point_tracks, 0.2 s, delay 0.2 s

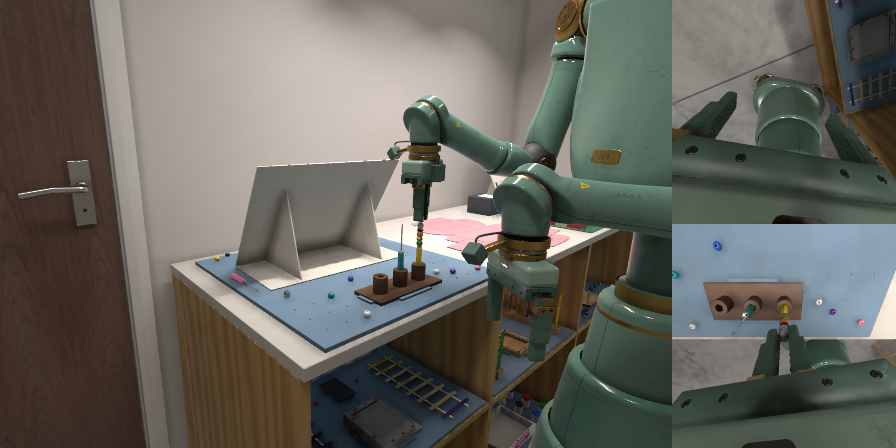R 187 -20 865, 0 97 23, 60 -18 78, 13. L 271 164 598, 0 97 23, -10 -22 97, 110. Base. Camera 1142, 0 -97 -23
0: (422.4, 159.2, 0.838)
1: (416.4, 215.2, 0.853)
2: (422.8, 212.8, 0.878)
10: (520.5, 255.0, 0.571)
11: (491.5, 311.1, 0.661)
12: (537.3, 353.1, 0.535)
base: (0.000, 0.000, 0.000)

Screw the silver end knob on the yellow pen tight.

0: (422.3, 159.3, 0.838)
1: (414.7, 215.9, 0.847)
2: (424.0, 212.4, 0.884)
10: (520.5, 255.1, 0.571)
11: (491.5, 311.1, 0.661)
12: (537.3, 353.2, 0.535)
